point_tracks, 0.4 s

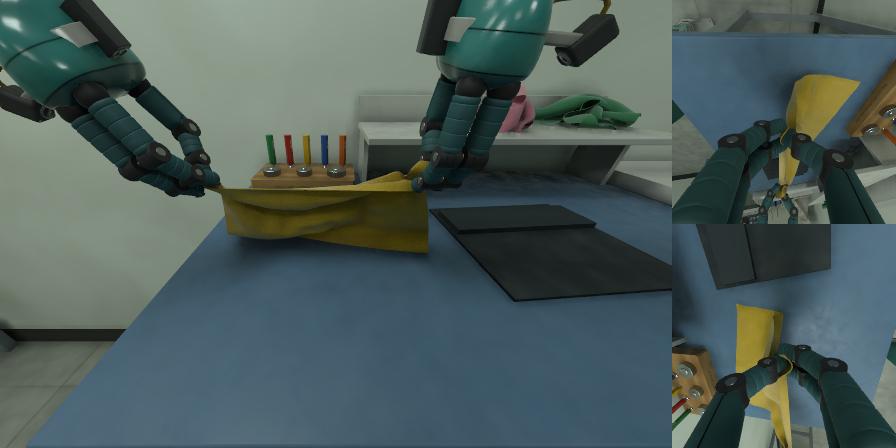R 100 -51 238, -7 74 67, -1 67 -74, 0, tips 0 -4 146, 12 2 146, -12 5 147. L -147 -51 240, 46 66 60, 0 -67 74, 0, tips 0 5 146, 12 -5 148, -12 -2 147. Base. Head 0 31. Camera 1058, 0 -85 -52
0: (489.3, 23.9, 0.157)
1: (426.7, 170.2, 0.245)
2: (432.5, 179.9, 0.230)
3: (0.000, -0.004, 0.146)
4: (0.012, 0.002, 0.146)
5: (-0.012, 0.005, 0.147)
10: (67.0, 49.4, 0.168)
11: (202.3, 170.4, 0.247)
12: (193.8, 180.0, 0.233)
13: (0.000, 0.005, 0.146)
14: (0.012, -0.005, 0.148)
15: (-0.012, -0.002, 0.147)
base: (0.000, 0.000, 0.000)
head: (0.000, 0.549)

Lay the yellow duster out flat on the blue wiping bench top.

0: (503.4, 73.6, 0.145)
1: (431.4, 207.4, 0.234)
2: (437.7, 220.3, 0.220)
3: (0.000, 0.012, 0.137)
4: (0.012, -0.010, 0.141)
5: (-0.012, -0.008, 0.141)
10: (43.7, 97.9, 0.156)
11: (194.3, 208.2, 0.236)
12: (185.0, 221.1, 0.222)
13: (0.000, -0.012, 0.137)
14: (0.012, 0.010, 0.140)
15: (-0.012, 0.010, 0.140)
head: (0.000, 0.546)
